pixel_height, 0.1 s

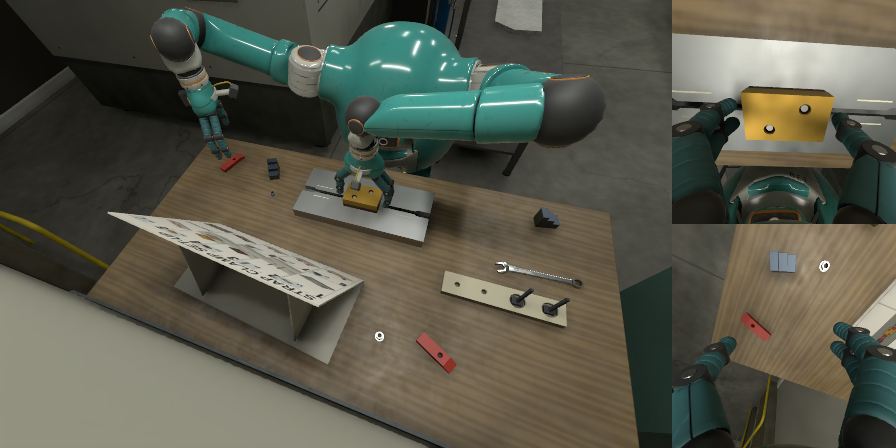R -335 496 601, 0 100 0, 15 0 -99, 108, tips 0 -63 146, 12 61 147, -12 62 147. L 14 601 468, -2 100 0, -94 -2 33, 105, tips 0 63 145, 12 -59 147, -12 -59 147. Base. Camera 660, -8 84 54, 100 9 0

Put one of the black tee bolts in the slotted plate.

R223135163500500500501t500500500i500500500m500500500 L363193059500500500503t500500500i500496500m500497500 B500500500
